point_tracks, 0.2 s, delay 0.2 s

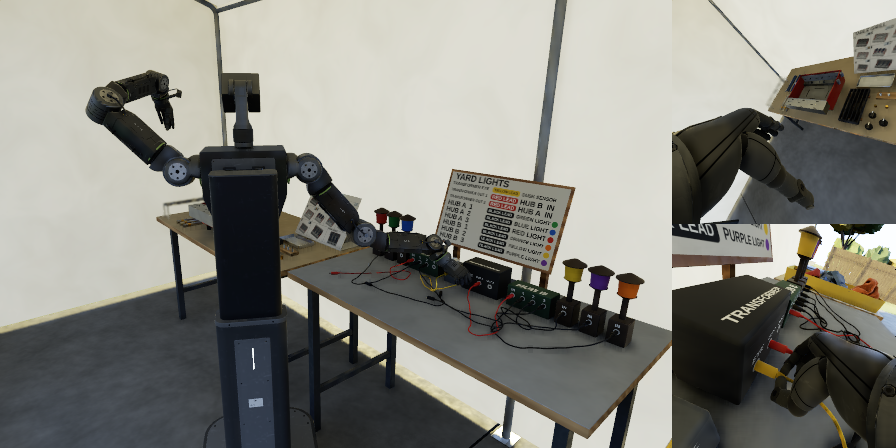R 496 233 1745, 36 81 47, 60 18 -78, 0, tips 15 30 90, 16 45 91, 6 37 54, -8 35 48, -18 35 43. L -673 -391 1820, 0 96 28, 17 28 -95, 81, tips 13 10 103, 18 -89 104, 3 -90 105, -11 -90 102, -24 -88 86. Base. Camera 1570, 0 -96 -28
0: (455.8, 259.2, 1.689)
1: (460.9, 282.3, 1.752)
2: (465.2, 283.8, 1.737)
3: (0.015, 0.030, 0.090)
4: (0.016, 0.045, 0.091)
5: (0.006, 0.037, 0.054)
6: (-0.008, 0.035, 0.048)
7: (-0.018, 0.035, 0.043)
10: (165.4, 95.4, 1.786)
11: (166.2, 127.2, 1.772)
12: (170.8, 125.4, 1.867)
13: (0.013, 0.010, 0.103)
14: (0.018, -0.089, 0.104)
15: (0.003, -0.090, 0.105)
16: (-0.011, -0.090, 0.102)
17: (-0.024, -0.088, 0.086)
base: (0.000, 0.000, 0.000)

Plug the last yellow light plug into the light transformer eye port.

0: (455.6, 259.2, 1.687)
1: (459.0, 281.7, 1.758)
2: (466.7, 284.4, 1.729)
3: (0.014, 0.020, 0.091)
4: (0.014, 0.059, 0.091)
5: (0.005, 0.037, 0.061)
6: (-0.008, 0.034, 0.056)
7: (-0.018, 0.033, 0.047)
10: (165.2, 95.4, 1.786)
11: (166.0, 127.2, 1.772)
12: (170.6, 125.4, 1.867)
